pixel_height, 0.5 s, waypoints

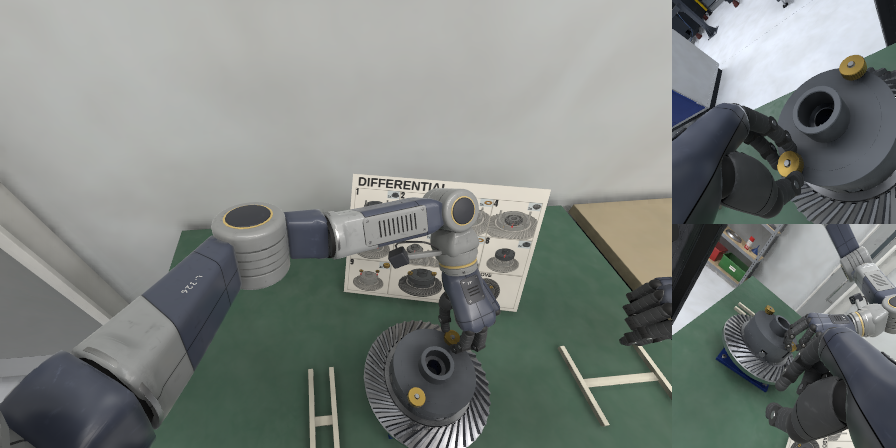R 461 478 188, -33 94 -3, -94 -33 -12, 5, tips 15 32 124, 16 61 125, 7 43 74, -10 41 66, -21 39 60. L 208 553 232, 2 100 0, -38 1 92, 16, tips 20 -37 122, 26 -71 127, 3 -65 126, -10 -41 57, -21 -41 52. Base. Camera 704, 0 74 67, 100 1 0

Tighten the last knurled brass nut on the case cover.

R634338228500500500500t500500500i499500500m500500500r500500500l500500500 L452333161500495502512t499511501i500494499m501492500r501501503l500501502 B500501501
